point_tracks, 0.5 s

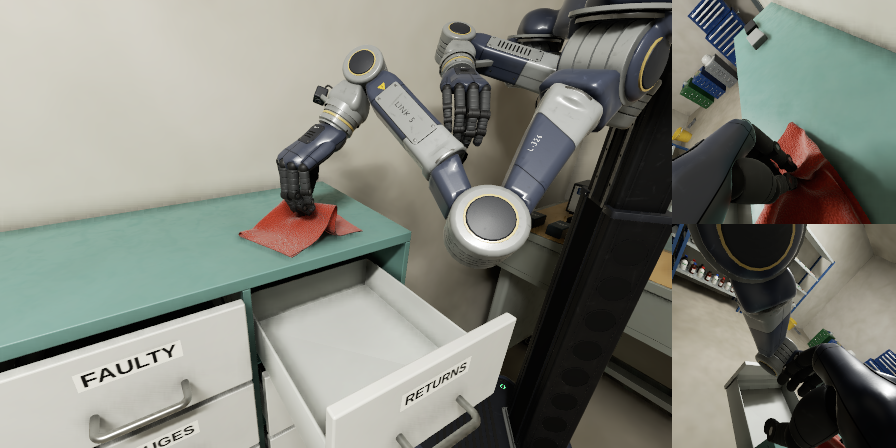R 231 -145 594, -6 99 8, -9 8 -99, 41, tips 15 19 124, 21 75 125, 4 75 125, -13 75 122, -28 77 109. L -61 -33 589, -3 91 42, 84 -20 50, 0, tips 15 -41 125, 23 -54 127, 1 -50 126, -13 -47 121, -28 -49 109. Camera 1285, 3 -91 -42
0: (474.4, 67.9, 0.584)
1: (463.0, 142.1, 0.625)
2: (473.3, 136.3, 0.564)
3: (0.015, 0.019, 0.124)
4: (0.021, 0.075, 0.125)
5: (0.004, 0.075, 0.125)
6: (-0.013, 0.075, 0.122)
7: (-0.028, 0.077, 0.109)
10: (299.1, 132.5, 0.539)
11: (304.9, 202.6, 0.594)
12: (294.5, 204.5, 0.584)
13: (0.015, -0.041, 0.125)
14: (0.023, -0.054, 0.127)
15: (0.001, -0.050, 0.126)
16: (-0.013, -0.047, 0.121)
17: (-0.028, -0.049, 0.109)

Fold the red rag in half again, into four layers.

0: (474.6, 68.1, 0.584)
1: (463.2, 142.2, 0.625)
2: (473.5, 136.4, 0.564)
4: (0.021, 0.074, 0.125)
5: (0.004, 0.074, 0.125)
10: (298.8, 131.5, 0.538)
11: (304.8, 201.9, 0.593)
12: (294.4, 203.8, 0.583)
13: (0.020, -0.079, 0.105)
14: (0.019, -0.032, 0.116)
15: (0.004, -0.040, 0.120)
16: (-0.013, -0.047, 0.122)
